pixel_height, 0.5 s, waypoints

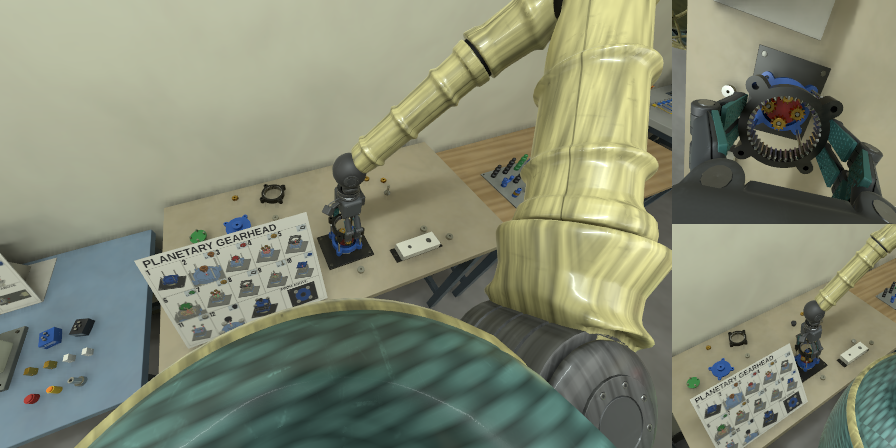R 33 656 483, 0 100 0, -36 0 93, 92. Base. Head -21 53. Camera 789, 0 80 60, 100 0 0

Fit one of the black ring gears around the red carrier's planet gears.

R345226125500500499490 B500500500
